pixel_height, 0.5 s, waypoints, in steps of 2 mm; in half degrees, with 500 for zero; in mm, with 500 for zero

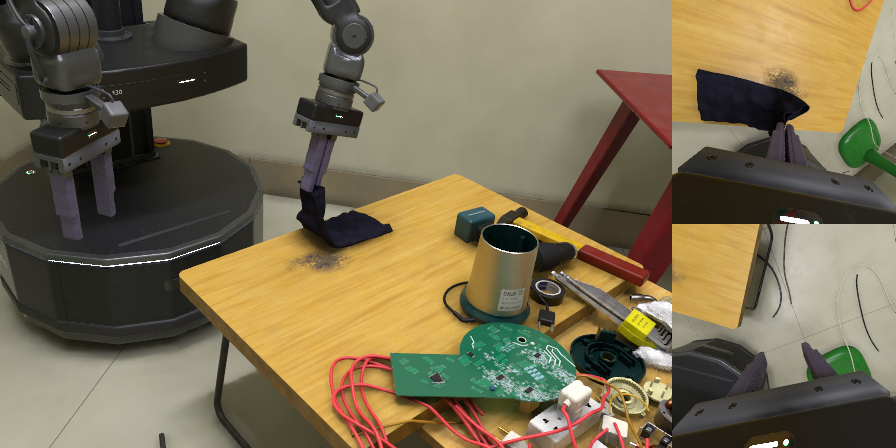R -313 463 773, 0 100 0, -34 0 -94, 60. L -13 511 1011, -21 95 -21, -76 -30 -58, 3. Camera 937, 3 50 86, 100 -6 0

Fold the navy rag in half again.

R089217237 L347182203480497529497
